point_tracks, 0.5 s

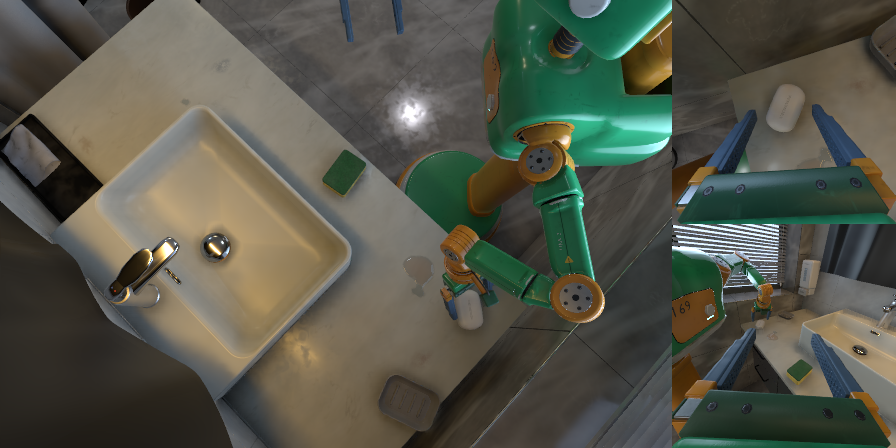R 71 -353 885, 15 99 -1, -99 15 0, 80. L 285 165 1026, 30 57 77, -83 55 -8, 80. Camera 1109, -1 -19 -98
0: (363.5, -35.3, 0.886)
1: (400.8, 25.1, 0.885)
2: (346.6, 33.6, 0.885)
10: (464.6, 273.5, 0.934)
11: (450.5, 314.5, 1.022)
12: (488.8, 287.9, 1.030)

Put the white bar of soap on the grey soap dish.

0: (363.5, -35.1, 0.886)
1: (400.8, 25.3, 0.885)
2: (346.6, 33.8, 0.885)
10: (463.7, 282.0, 0.969)
11: (449.8, 320.9, 1.057)
12: (486.8, 295.2, 1.066)
